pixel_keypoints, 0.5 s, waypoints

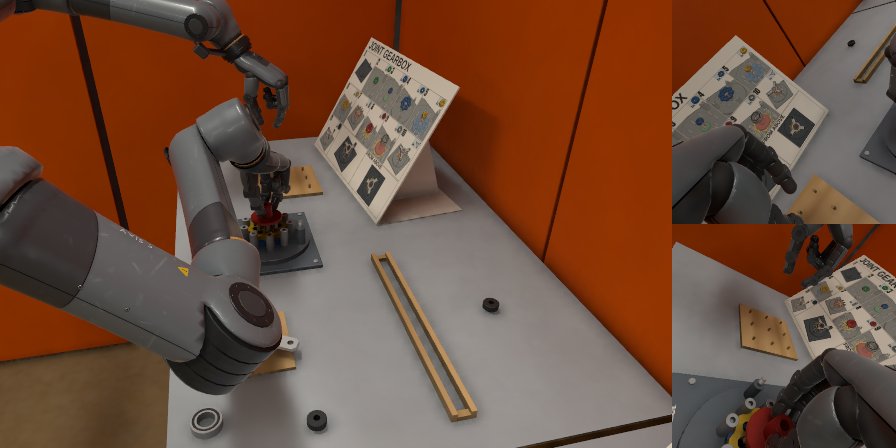R -128 -34 968, 0 83 56, 36 -52 77, 15, tips 17 32 123, 25 64 125, 6 63 124, -13 42 57. L -138 -216 1117, 0 86 52, -99 -7 11, 9, tips 17 -28 124, 25 -64 125, 6 -44 75, -13 -40 67. Base. Camera 559, 0 -85 -52

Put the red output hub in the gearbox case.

R423387503425482509430473498t501508497i500495499m500497499r500499500 L429255500427342500438343500t500500500i500500500m500500500r500500500 B500500500
